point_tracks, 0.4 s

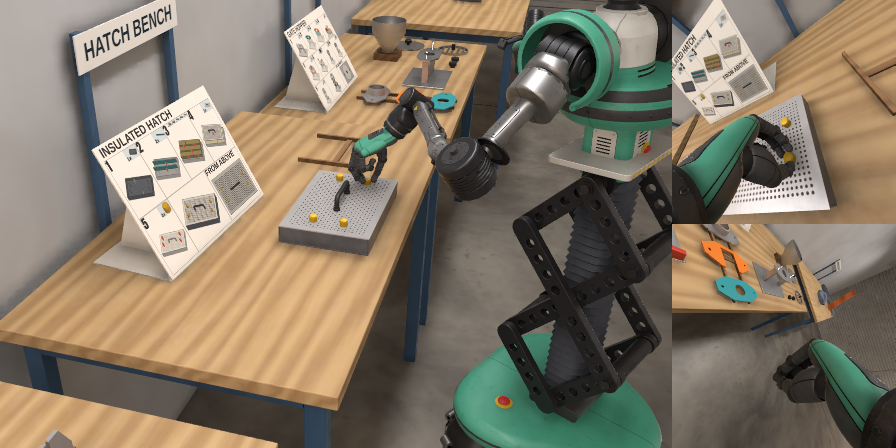R 595 -476 2330, 33 74 58, -25 -53 81, 0, tips 15 48 122, 24 51 126, 5 46 123, -10 43 56, -22 42 51. L 78 -114 1813, -1 88 48, 100 1 0, 11, tips 15 -34 124, 23 -61 125, 6 -60 125, -10 -40 65, -21 -39 59. Base. Camera 831, 1 -88 -48
0: (518.1, 36.4, 2.260)
1: (526.9, 71.7, 2.322)
2: (524.0, 69.4, 2.338)
3: (0.015, 0.048, 0.122)
4: (0.024, 0.051, 0.126)
5: (0.005, 0.046, 0.123)
6: (-0.010, 0.043, 0.056)
7: (-0.022, 0.042, 0.051)
10: (368.9, 130.0, 1.756)
11: (373.6, 176.3, 1.813)
12: (360.7, 176.1, 1.813)
13: (0.015, -0.034, 0.124)
14: (0.023, -0.061, 0.125)
15: (0.006, -0.060, 0.125)
16: (-0.010, -0.040, 0.065)
17: (-0.021, -0.039, 0.059)
base: (0.000, 0.000, 0.000)

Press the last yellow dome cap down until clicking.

0: (518.1, 36.4, 2.260)
1: (526.9, 71.7, 2.321)
2: (524.0, 69.4, 2.338)
3: (0.018, 0.072, 0.109)
4: (0.019, 0.035, 0.118)
5: (0.005, 0.036, 0.117)
7: (-0.021, 0.042, 0.052)
10: (369.1, 125.2, 1.750)
11: (371.9, 171.8, 1.808)
12: (362.8, 171.7, 1.808)
13: (0.016, -0.040, 0.123)
14: (0.023, -0.058, 0.124)
15: (0.006, -0.057, 0.124)
16: (-0.010, -0.040, 0.061)
17: (-0.020, -0.039, 0.055)
